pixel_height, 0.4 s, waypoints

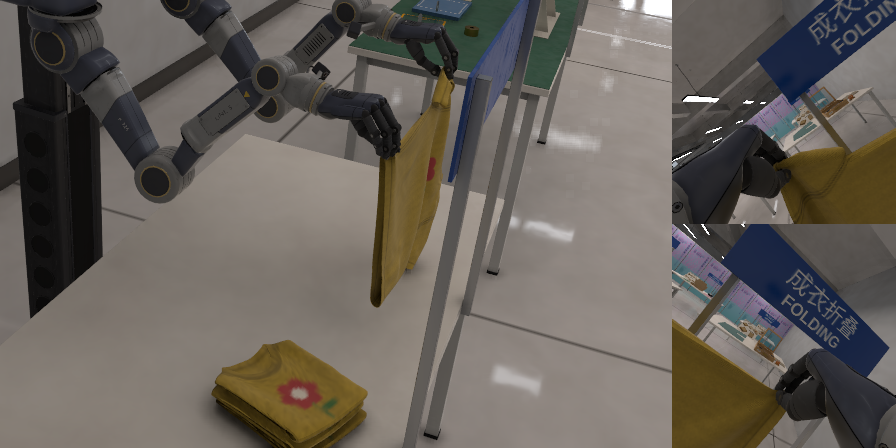R 163 648 1399, 60 77 -24, 71 -64 -30, 0, tips 15 45 122, 20 56 126, 4 53 125, -13 49 121, -28 51 109. L 287 611 1695, 59 77 -25, -71 64 30, 0, tips 12 -44 123, 18 -57 126, 3 -52 124, -12 -47 122, -27 -49 109. Base. Camera 1051, 5 50 86, 99 -11 0

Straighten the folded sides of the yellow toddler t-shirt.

R316167326506500514500t503520490i500484493m501493497r500500500l500500500 L380089374506500514500t506477489i502519493m501507497r500500500l500500500 B500500500
